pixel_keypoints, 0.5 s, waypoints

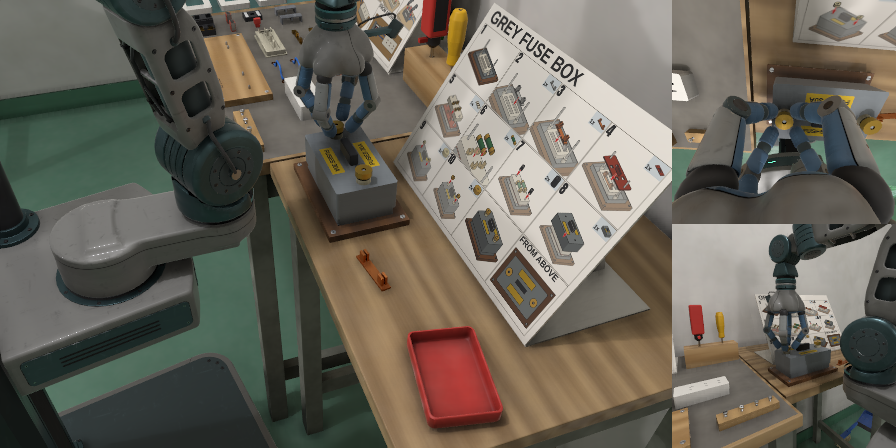R 1 -167 999, 0 76 65, -37 61 -70, 30, tips 0 -24 157, 25 0 157, 0 25 157, -24 0 157. Base. Camera 633, 0 -76 -65

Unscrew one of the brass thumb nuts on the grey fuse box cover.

R499240502507336498492354505t500500500i500500500m500500500r500500500 B500500500
